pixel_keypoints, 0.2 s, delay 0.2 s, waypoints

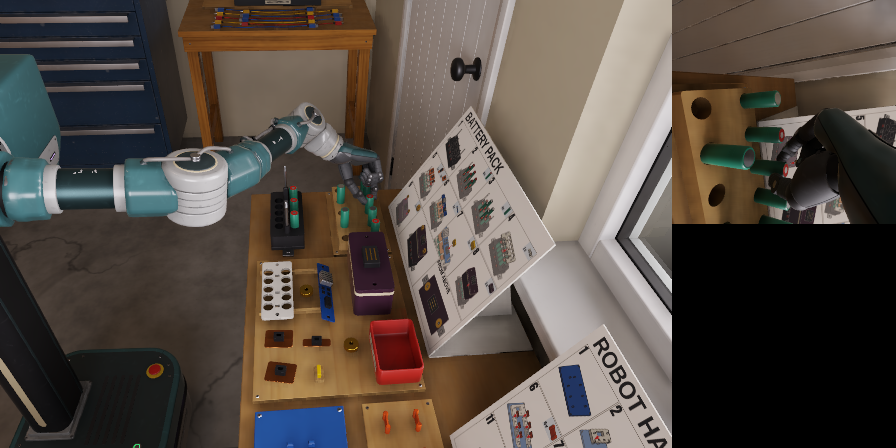R 72 -61 1138, 34 92 20, 78 -39 48, 4, tips 15 33 124, 16 61 125, 7 44 72, -10 40 64, -21 39 57. Camera 758, 2 -76 -65

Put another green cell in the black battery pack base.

R514369489529448490535445488t501514496i502486495m500500496r500500496l501500497
